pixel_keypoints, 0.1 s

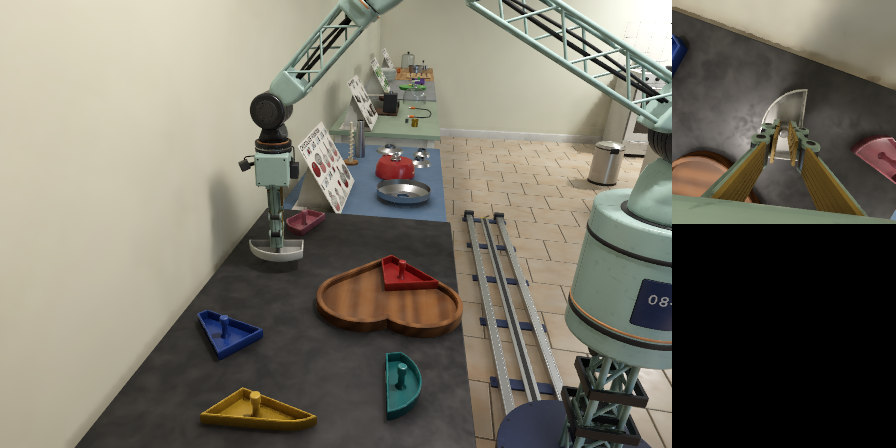R -157 35 1257, -2 91 42, -1 -42 91, 16. Base. Camera 646, 1 -91 -42

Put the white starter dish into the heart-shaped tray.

R446447484448514491447509479 B500500500
